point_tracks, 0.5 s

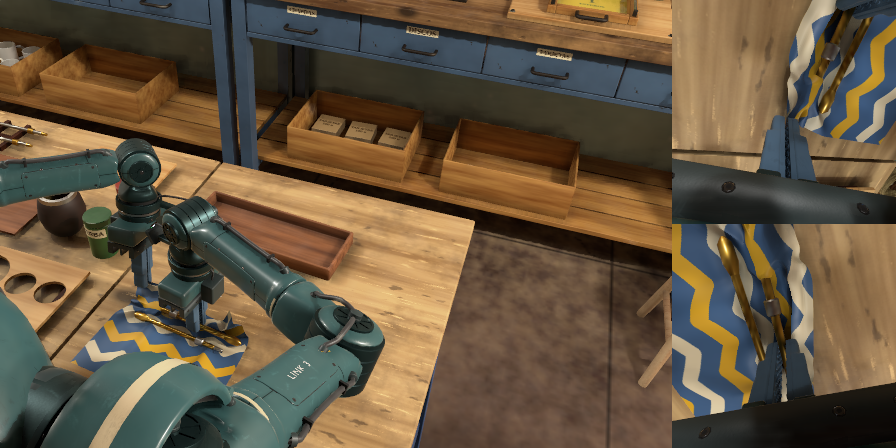R -224 154 1054, -10 75 66, 45 -55 70, 7. L -322 90 1098, -10 88 47, -31 42 -85, 2. Base. Camera 816, 4 -77 -63
0: (192.1, 266.6, 0.976)
1: (190.0, 325.0, 1.045)
2: (200.0, 314.1, 1.064)
10: (138.8, 213.4, 1.042)
11: (138.2, 280.4, 1.089)
12: (145.4, 274.0, 1.108)
base: (0.000, 0.000, 0.000)

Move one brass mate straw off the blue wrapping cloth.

0: (196.9, 268.6, 0.973)
1: (194.8, 326.6, 1.043)
2: (204.1, 316.5, 1.060)
10: (138.8, 213.4, 1.042)
11: (138.4, 280.2, 1.090)
12: (145.1, 274.2, 1.107)
